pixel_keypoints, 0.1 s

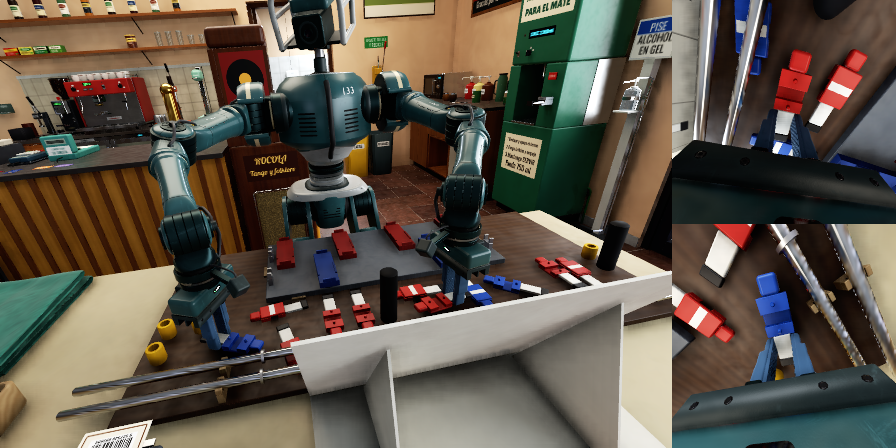R -209 201 552, 7 91 42, -25 42 -87, 21. L 230 136 604, 8 90 42, -32 -38 87, 21. Base. Camera 438, -7 -90 -43

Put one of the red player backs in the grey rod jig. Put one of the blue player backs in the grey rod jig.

R373552505393631489386642523 L622490520613568503620576535 B500500500
